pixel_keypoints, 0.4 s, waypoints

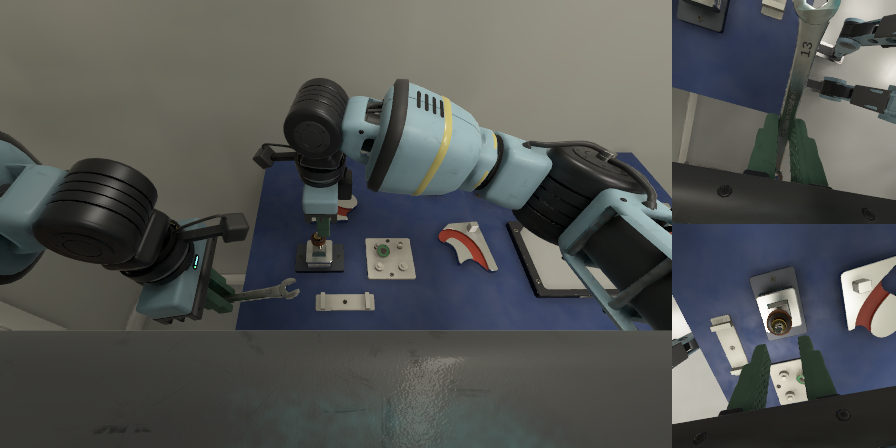R -21 -3 526, 0 59 81, 1 -81 59, 28. L -160 107 426, 20 56 80, 7 81 -58, 12. Base. Head 0 54. Camera 551, 0 -59 -81

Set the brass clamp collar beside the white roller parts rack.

R478442546 L333552499387621508388600491 E500500
